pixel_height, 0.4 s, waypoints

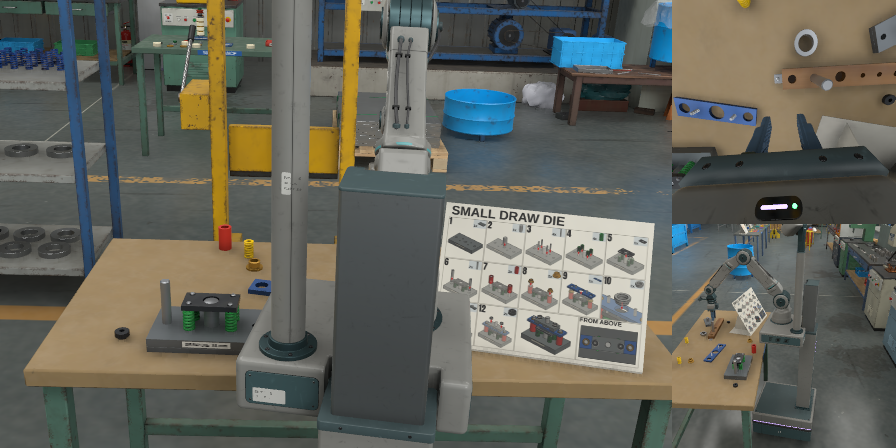R 148 624 1637, -1 100 -1, 100 1 5, 36. Base. Camera 809, 1 37 93, 100 -3 0

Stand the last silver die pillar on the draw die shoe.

R417216170501516500500 B500500500
